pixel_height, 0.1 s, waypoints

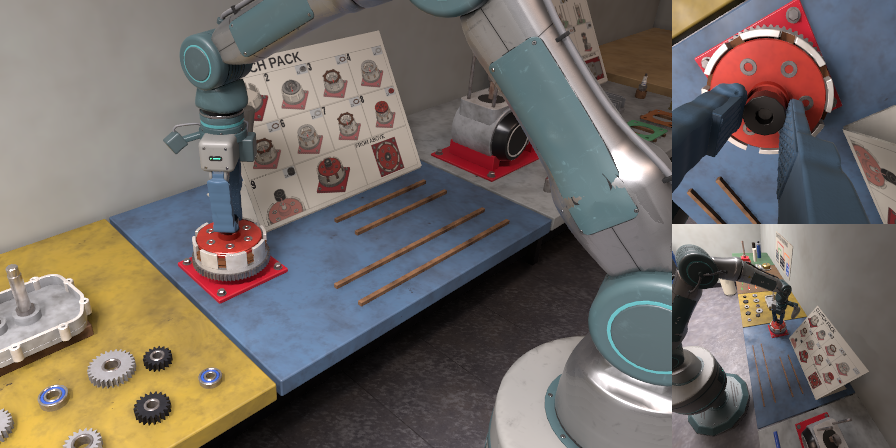R -160 489 821, 0 100 0, 5 0 100, 30. Base. Camera 584, 1 52 85, 100 -1 0

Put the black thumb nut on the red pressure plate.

R231214094500513500490 B500500500
